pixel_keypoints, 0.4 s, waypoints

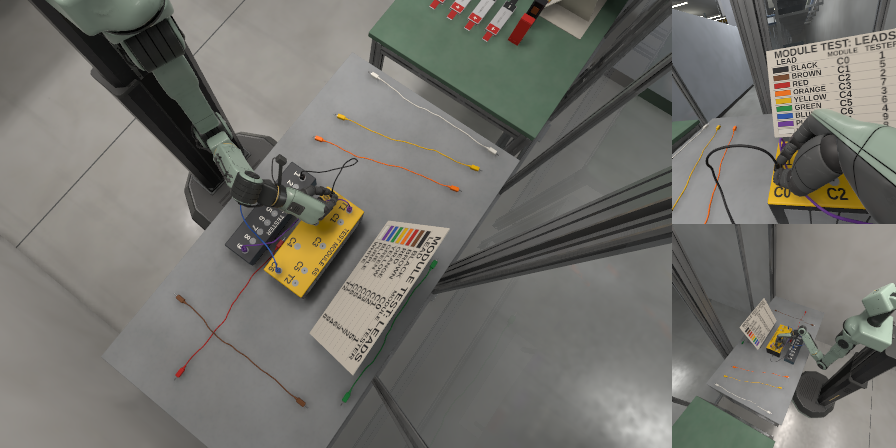R -17 -83 1190, 51 -30 81, 68 72 -16, 0, tips 17 42 149, 22 68 151, 8 54 76, -14 52 67. Base. Camera 1289, 0 -22 -98

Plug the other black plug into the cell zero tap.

R470472502492454501495459502t504518495i503481493m500500500r500500500 B500500500
